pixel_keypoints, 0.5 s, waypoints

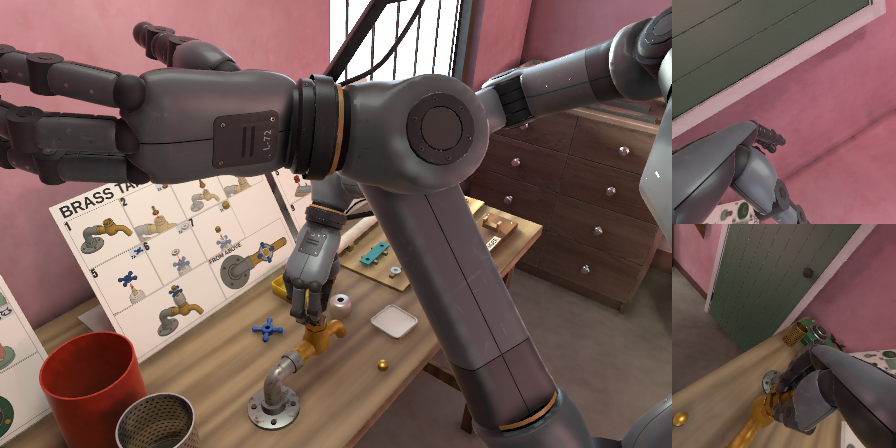R -29 137 854, 0 83 55, -45 49 -75, 12, tips 15 32 123, 25 60 124, 6 62 124, -13 41 59. L -158 -102 329, -86 -42 31, 49 -46 74, 96, tips 17 13 122, 29 -106 123, 6 -107 125, -18 -107 121. Base. Camera 721, 0 -84 -55

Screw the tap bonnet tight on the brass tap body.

R479539495486630482473631509t505520493i499490497m500489495r500502497 L398355499 B500500500
